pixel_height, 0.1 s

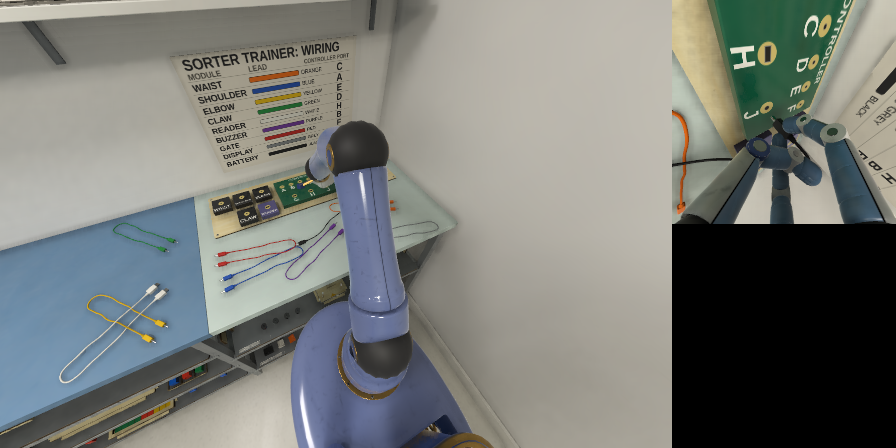R -41 580 725, 5 71 71, 6 -71 70, 18, tips 0 28 102, 12 1 144, -11 0 143. Base. Camera 653, 0 77 64, 100 0 0

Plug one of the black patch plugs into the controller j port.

R325179064500500500485t500500500i485498492m515498492 B500500500
